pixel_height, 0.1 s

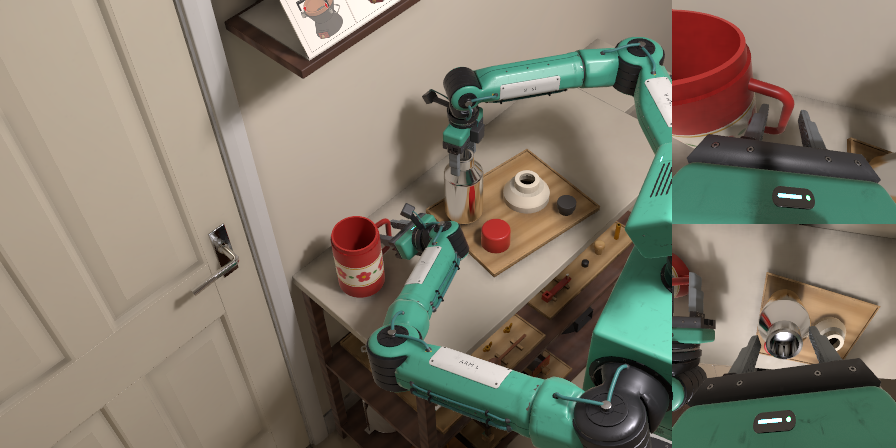R 124 1417 1398, 0 100 -1, 52 1 85, 72. L -62 1529 1294, -64 47 61, 69 0 72, 44. Base. Camera 1619, -9 75 65, 99 12 0

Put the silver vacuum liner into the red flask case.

R463158202500500500469 L387230090500500500463 B500500500
